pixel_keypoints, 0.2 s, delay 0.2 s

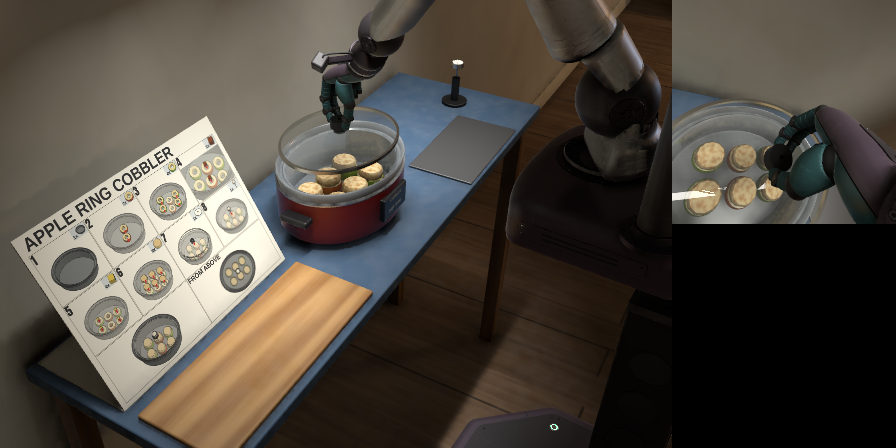R 8 -199 1425, 2 81 59, -50 -51 70, 26, tips 15 27 124, 24 68 126, 6 67 125, -10 42 56, -22 42 51. Base. Camera 890, -2 -81 -59

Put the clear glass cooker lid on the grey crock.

R503276511507367514499357507t503527490i498485496m501490496r500500500l500500500
